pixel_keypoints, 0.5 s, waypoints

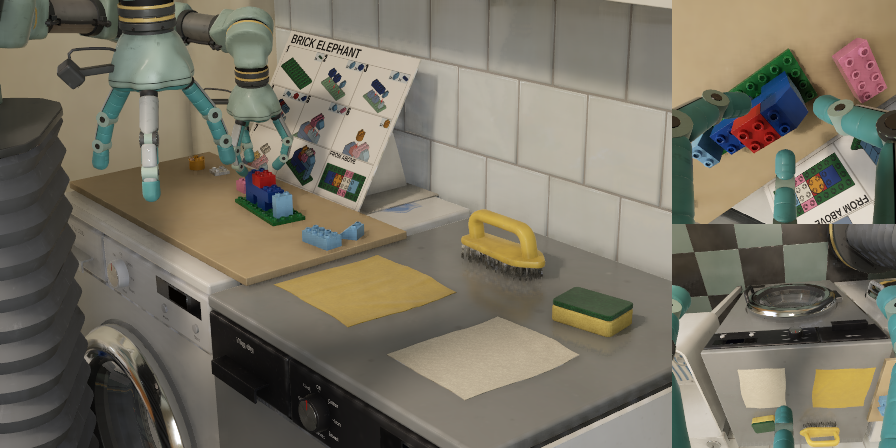R -193 -64 1228, 3 94 34, -4 -34 94, 142, tips 0 -82 147, 71 41 147, -71 41 147. L -143 -111 2019, 2 90 43, -43 -38 82, 55, tips 0 34 145, 32 -18 146, -31 -17 146. Base. Camera 664, -3 -94 -34

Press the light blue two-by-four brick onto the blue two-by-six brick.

R316250500317445500333382500 L422301484435385485422409480t500505501i501499501m497498500 B500500499
